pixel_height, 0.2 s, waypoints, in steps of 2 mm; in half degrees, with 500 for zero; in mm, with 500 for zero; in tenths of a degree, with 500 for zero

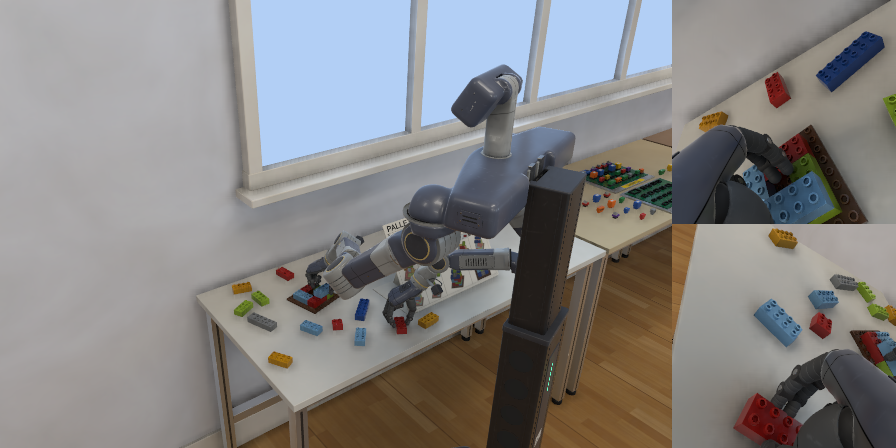R 188 1115 1509, 0 100 0, -100 0 -8, 25, tips 16 26 124, 23 66 125, 7 66 125, -10 42 56, -22 42 51. L -54 1088 1667, 0 100 0, 78 0 -62, 52, tips 15 -13 125, 24 -80 125, 7 -80 126, -10 -41 64, -21 -39 59. Base. Camera 1917, 0 46 89, 100 1 0

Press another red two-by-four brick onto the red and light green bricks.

R399321401500501501486t504533487i498482494m499481492r501499501l501499501 L320279426500500500501t500500500i500500500m500500500r500501502l500500500 B500500500
